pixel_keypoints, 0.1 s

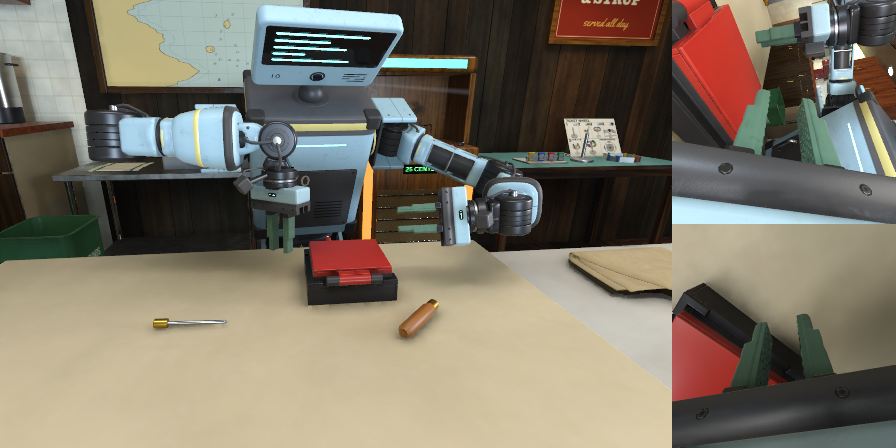R -111 43 763, -2 97 26, -87 -14 46, 24. L 135 -9 751, -99 5 10, -3 -99 14, 27. Base. Camera 373, 0 -95 -32

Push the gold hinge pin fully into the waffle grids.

R431448474441541473426534480 L629484486565475490569509481 B500500500
